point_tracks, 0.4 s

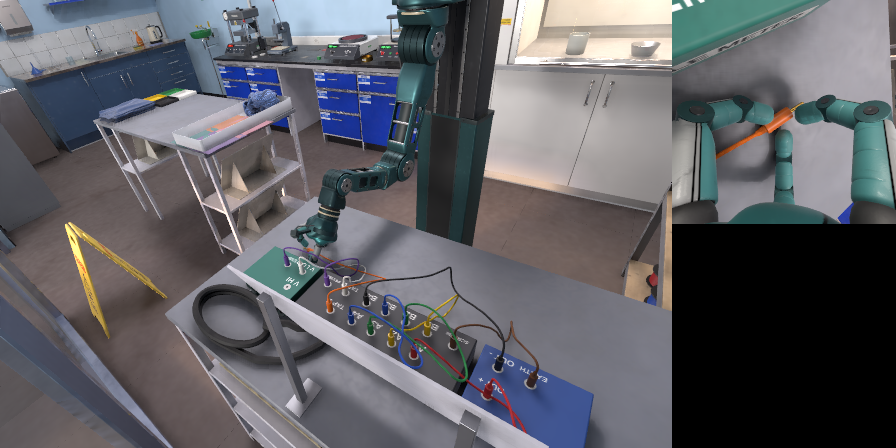R -78 79 1034, -35 59 73, 1 -78 63, 24, tips 0 -20 137, 18 10 137, -17 10 136. Base. Camera 1503, -12 -79 -60
0: (322.4, 226.2, 0.947)
1: (309.2, 255.1, 1.020)
2: (309.9, 243.3, 1.048)
3: (0.000, -0.020, 0.137)
4: (0.018, 0.010, 0.137)
5: (-0.017, 0.010, 0.136)
base: (0.000, 0.000, 0.000)

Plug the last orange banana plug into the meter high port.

0: (322.0, 228.4, 0.941)
1: (309.4, 254.8, 1.022)
2: (311.2, 244.5, 1.044)
3: (0.000, -0.016, 0.137)
4: (0.014, 0.008, 0.137)
5: (-0.014, 0.008, 0.137)
